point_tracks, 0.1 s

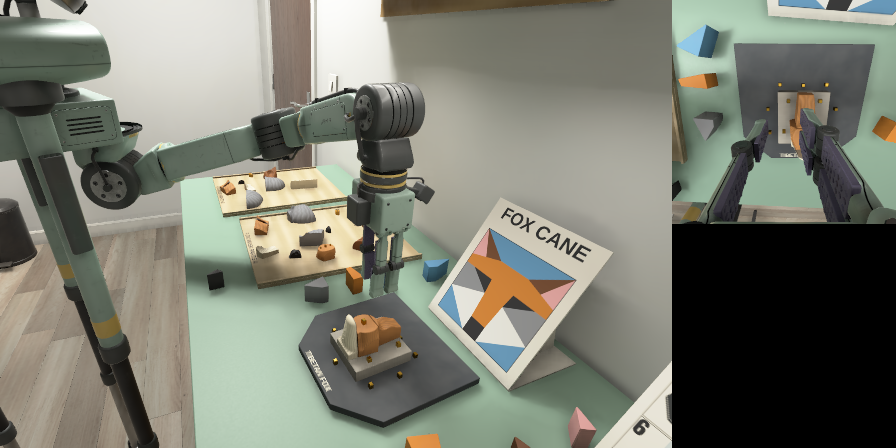R 62 79 577, -2 90 44, 44 40 -80, 35. Base. Camera 1311, 2 -89 -45
0: (380.2, 202.6, 0.524)
1: (366.0, 265.4, 0.599)
2: (384.5, 283.7, 0.555)
base: (0.000, 0.000, 0.000)

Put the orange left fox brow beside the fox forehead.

0: (359.7, 189.7, 0.561)
1: (345.4, 246.3, 0.648)
2: (367.7, 270.7, 0.581)
